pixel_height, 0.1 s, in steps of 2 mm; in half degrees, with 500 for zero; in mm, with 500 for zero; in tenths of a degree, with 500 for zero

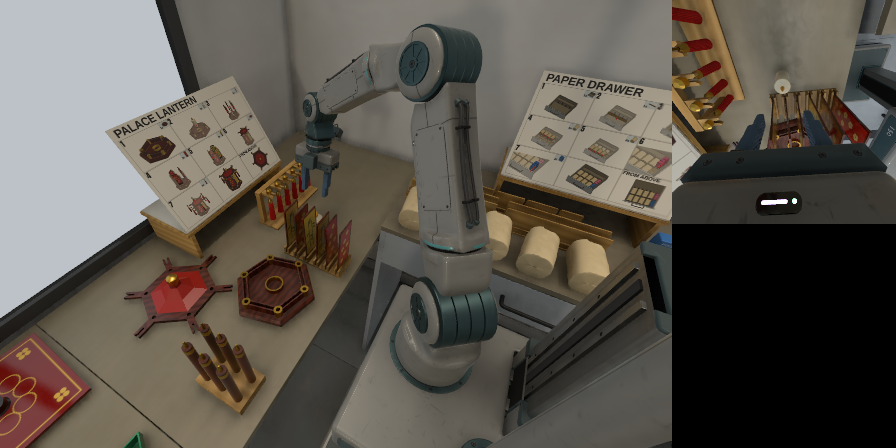R -52 541 701, -9 98 -16, 87 0 -49, 55. Base. Camera 1525, 1 70 72, 100 -1 0

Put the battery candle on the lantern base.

R315196475499500501497 B500500500
